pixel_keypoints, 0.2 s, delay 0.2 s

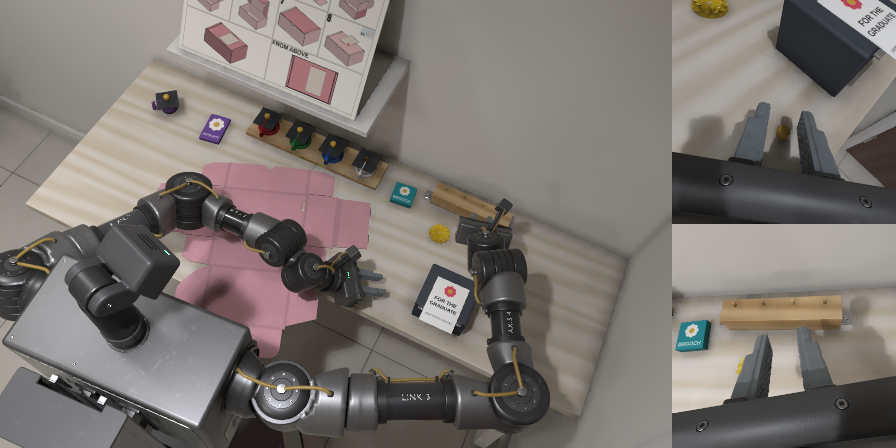R 329 -9 1414, 17 -33 93, 97 23 -10, 24. L 97 140 1429, 79 18 58, 16 86 -48, 27. Camera 2138, 3 -49 -87

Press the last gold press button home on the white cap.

R646521500 L501585501544609501540581501
